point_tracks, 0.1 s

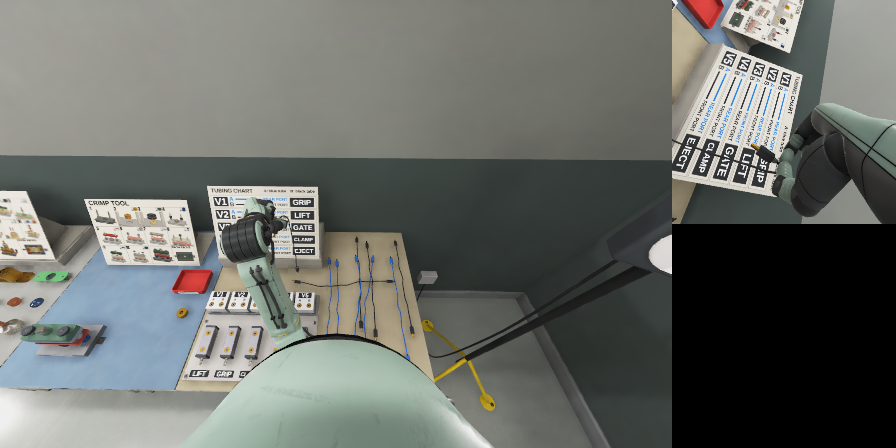R -167 -15 683, 47 -6 88, -82 -41 40, 0, tips 22 47 129, 25 62 131, 8 54 76, -13 52 67. Base. Head 0 49. Camera 903, 0 -66 -75
0: (246.3, 219.8, 0.577)
1: (281.2, 219.4, 0.679)
2: (276.4, 216.7, 0.687)
3: (0.022, 0.047, 0.129)
4: (0.025, 0.062, 0.131)
5: (0.008, 0.054, 0.076)
6: (-0.013, 0.052, 0.067)
base: (0.000, 0.000, 0.000)
head: (0.001, 0.851)

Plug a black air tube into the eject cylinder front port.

0: (250.4, 215.3, 0.582)
1: (285.5, 216.6, 0.682)
2: (281.0, 213.5, 0.690)
3: (0.027, 0.071, 0.113)
4: (0.030, 0.041, 0.115)
6: (-0.013, 0.051, 0.067)
